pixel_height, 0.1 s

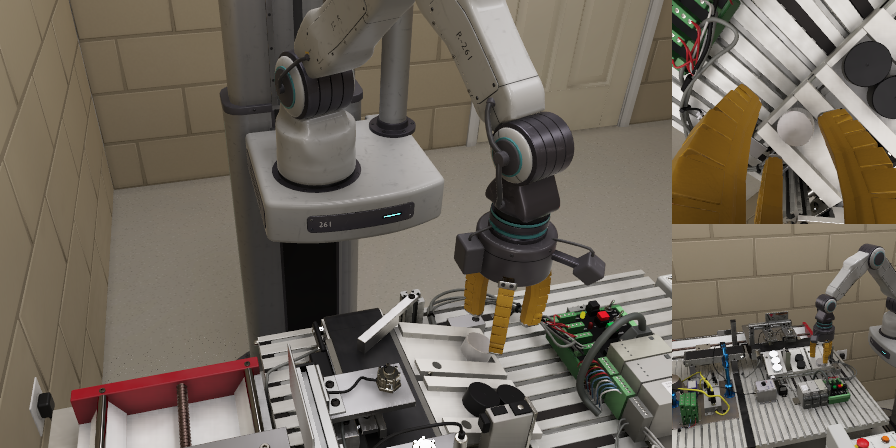R 199 564 585, 1 100 -1, -31 -1 -95, 55. Camera 652, 0 57 82, 100 0 0

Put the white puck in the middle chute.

R492335066500500500499
